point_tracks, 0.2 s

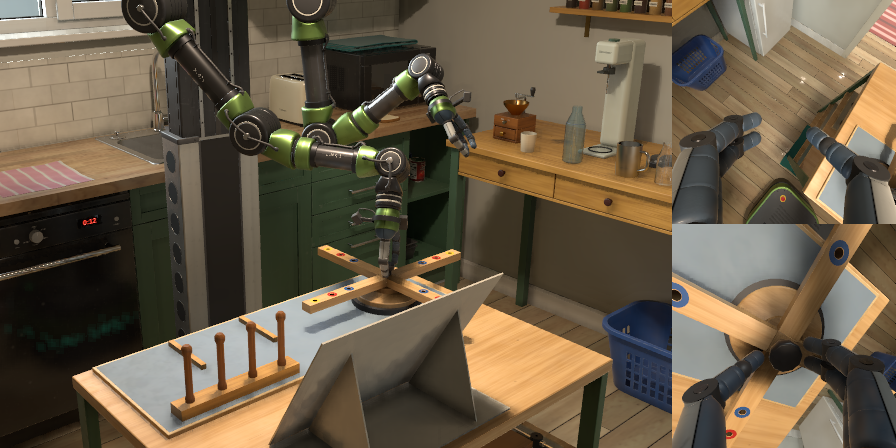R 122 96 1924, 4 87 48, 24 -48 85, 43, tips 0 -31 146, 12 29 147, -12 29 147. L 341 -198 2124, 55 83 11, -30 32 -90, 49, tips 0 34 145, 12 -33 147, -12 -32 146. Base. Camera 847, 0 -94 -34
0: (386.5, 218.9, 1.866)
1: (384.2, 270.4, 1.898)
2: (389.1, 256.6, 1.951)
3: (0.000, -0.031, 0.146)
4: (0.012, 0.029, 0.147)
5: (-0.012, 0.029, 0.147)
10: (441.1, 108.3, 2.110)
11: (463.4, 150.4, 2.093)
12: (467.6, 144.1, 2.155)
13: (0.000, 0.034, 0.145)
14: (0.012, -0.033, 0.147)
15: (-0.012, -0.032, 0.146)
base: (0.000, 0.000, 0.000)

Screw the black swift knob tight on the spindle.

0: (390.7, 218.8, 1.867)
1: (391.1, 270.3, 1.898)
2: (382.8, 256.8, 1.950)
10: (441.1, 108.4, 2.110)
11: (463.5, 150.5, 2.093)
12: (467.6, 144.2, 2.155)
